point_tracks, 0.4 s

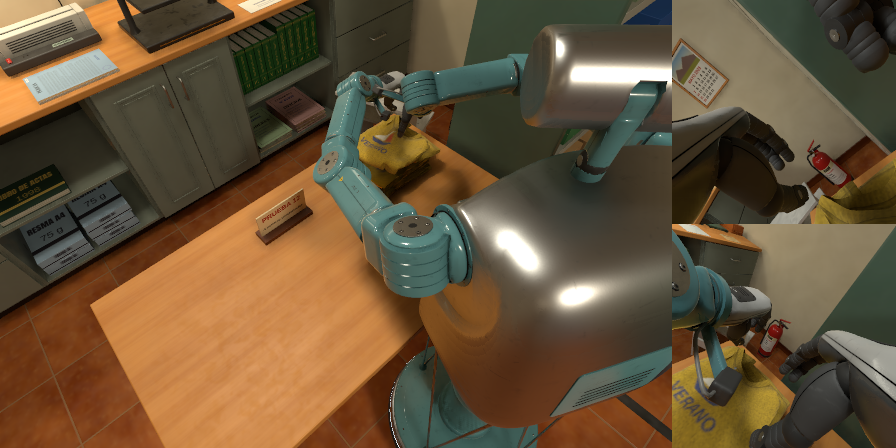R 184 -256 1021, -14 44 89, 56 -71 43, 70, tips 15 4 124, 21 89 126, 4 90 125. L 180 -352 1164, 30 25 92, -61 79 -1, 30, tips 15 -24 124, 21 -69 125, 4 -69 125. Base. Camera 880, -5 -60 -80
0: (424.2, 86.0, 0.915)
1: (399.6, 132.2, 1.002)
2: (416.8, 110.7, 1.041)
3: (0.015, 0.004, 0.124)
4: (0.021, 0.089, 0.126)
5: (0.004, 0.090, 0.125)
10: (390.3, 75.5, 1.054)
11: (392.5, 106.8, 1.164)
12: (403.1, 93.0, 1.164)
13: (0.015, -0.024, 0.124)
14: (0.021, -0.069, 0.125)
15: (0.004, -0.069, 0.125)
base: (0.000, 0.000, 0.000)

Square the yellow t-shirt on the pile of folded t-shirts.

0: (424.1, 86.0, 0.914)
1: (399.5, 132.2, 1.001)
2: (416.7, 110.6, 1.041)
3: (0.014, 0.005, 0.124)
4: (0.021, 0.088, 0.126)
5: (0.004, 0.089, 0.125)
10: (385.7, 67.1, 1.023)
11: (383.2, 105.6, 1.125)
12: (394.9, 93.7, 1.134)
15: (0.004, -0.070, 0.125)
